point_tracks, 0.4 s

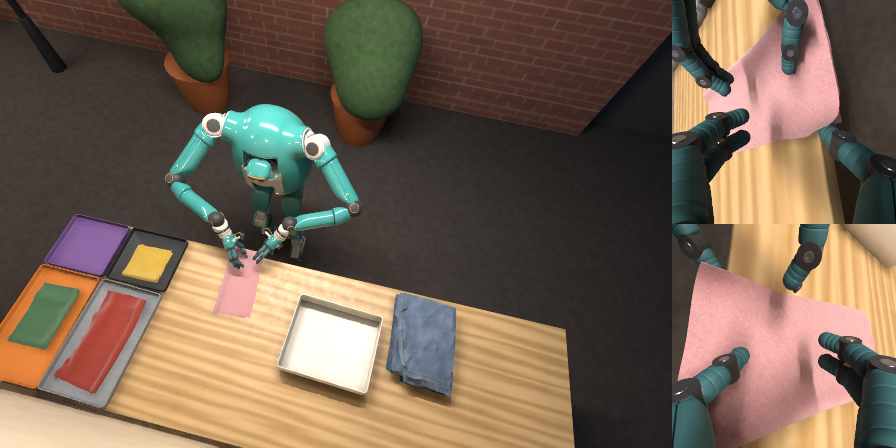R -446 174 1757, 41 83 38, -10 46 -88, 66, tips 0 -42 145, 12 41 147, -12 41 147. L -361 157 1768, -65 66 38, 29 -25 92, 66, tips 0 42 145, 12 -41 146, -12 -41 147. Base. Camera 2483, 5 -48 -87
0: (228.5, 239.0, 1.711)
1: (244.3, 254.6, 1.795)
2: (238.6, 264.4, 1.719)
3: (0.000, -0.042, 0.145)
4: (0.012, 0.041, 0.147)
5: (-0.012, 0.041, 0.147)
10: (274.5, 239.6, 1.722)
11: (264.0, 252.7, 1.808)
12: (255.6, 258.7, 1.728)
13: (0.000, 0.042, 0.145)
14: (0.012, -0.041, 0.146)
15: (-0.012, -0.041, 0.147)
base: (0.000, 0.000, 0.000)

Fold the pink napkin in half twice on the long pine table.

0: (228.6, 239.1, 1.712)
1: (244.5, 254.6, 1.797)
2: (238.6, 264.7, 1.718)
3: (0.000, -0.045, 0.146)
10: (272.1, 239.5, 1.723)
11: (261.8, 252.6, 1.809)
12: (253.1, 258.7, 1.729)
14: (0.012, -0.041, 0.147)
